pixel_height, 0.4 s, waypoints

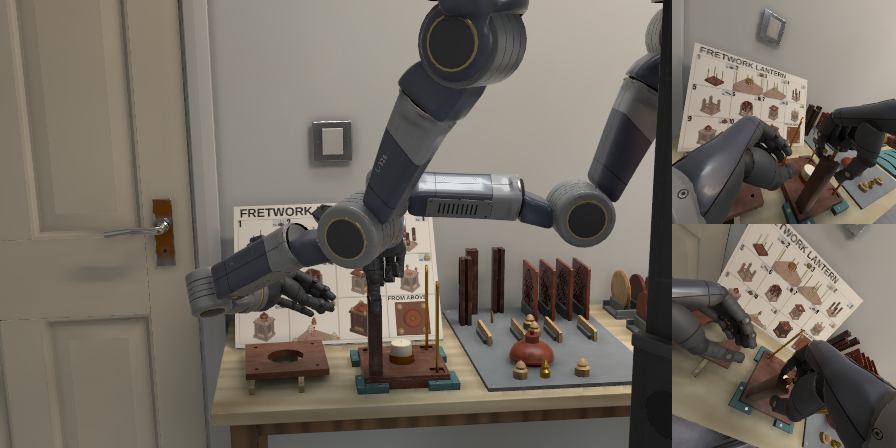R 55 430 1352, 0 100 -1, -1 1 100, 20, tips 15 22 125, 15 72 126, 7 43 71, -10 41 63, -22 40 56. L -28 435 1368, 86 49 13, 2 22 -98, 11, tips 15 -34 124, 21 -60 126, 4 -60 125, -12 -60 122, -28 -62 109. Base. Camera 581, -1 21 98, 100 3 0

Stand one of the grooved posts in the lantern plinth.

R373289170500500500501t500499500m500501504r500500503l500500503 L326301146500500500499t500500500i500500500m500500500r500500500l500500500 B500500500
